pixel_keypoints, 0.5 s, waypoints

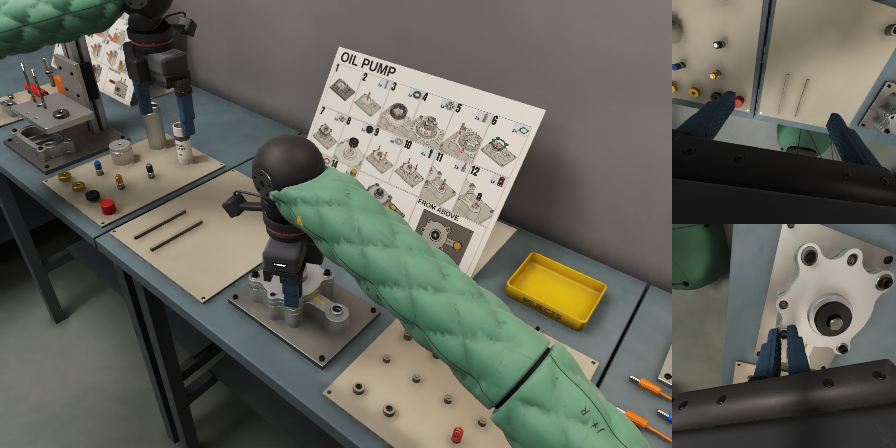R -62 101 746, -2 79 61, 18 -59 78, 9. L -293 -184 891, -3 79 61, 77 41 -49, 110. Base. Camera 1388, 3 -79 -61

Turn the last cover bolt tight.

R454507500454613503458595498 L318236500 B500500500
